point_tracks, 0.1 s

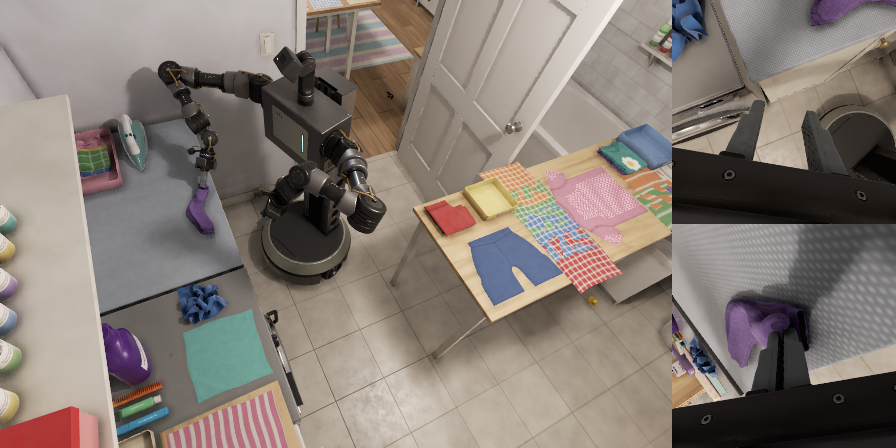R -596 -177 1701, -21 96 20, 8 -19 98, 3. L -272 -23 1399, -58 46 67, 13 -76 63, 38. Base. Camera 2238, 9 -56 -83
0: (205.7, 156.9, 1.677)
1: (200.8, 183.8, 1.690)
2: (203.0, 183.3, 1.713)
10: (276.8, 200.4, 1.319)
11: (263.2, 210.8, 1.418)
12: (259.2, 222.8, 1.381)
base: (0.000, 0.000, 0.000)

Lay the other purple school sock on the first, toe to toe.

0: (205.3, 156.9, 1.674)
1: (199.7, 183.9, 1.680)
2: (203.4, 183.1, 1.718)
10: (276.8, 200.4, 1.319)
11: (263.2, 210.9, 1.418)
12: (259.2, 222.8, 1.381)
